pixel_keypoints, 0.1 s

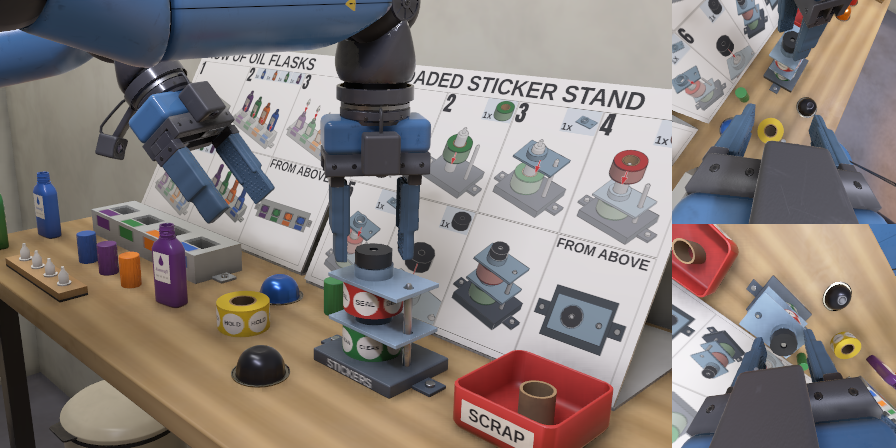R 35 20 731, 0 95 30, -99 3 -10, 52. L -102 -28 789, 59 80 -8, -46 26 -85, 74. Camera 357, 0 -96 -29

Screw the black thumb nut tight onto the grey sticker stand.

R532322487572508491493514491 L334320500
